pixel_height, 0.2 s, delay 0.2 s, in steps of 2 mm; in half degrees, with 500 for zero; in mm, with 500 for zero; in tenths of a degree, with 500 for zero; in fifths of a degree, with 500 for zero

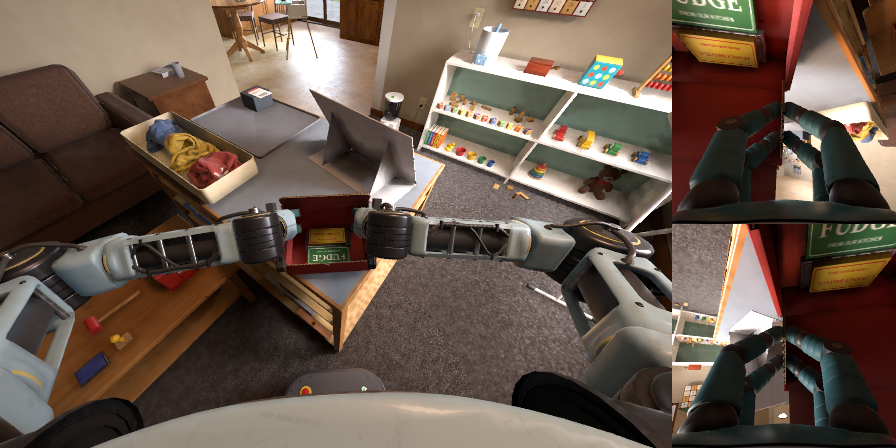R 79 442 352, 0 71 70, -100 -5 4, 0, tips 19 -6 130, 19 7 131, -19 7 132, -19 -6 131. L -131 440 343, -7 72 69, -99 4 -14, 0, tips 18 5 131, 19 -8 131, -19 -9 130, -19 4 130. Base. Head -3 53. Camera 1417, 0 80 61, 100 0 0

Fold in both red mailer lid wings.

R366228477525500501500t500516491i500474483m500470481r500529482 L283231477526500501500t500481489i500529483m500526483r500474483 B500500500
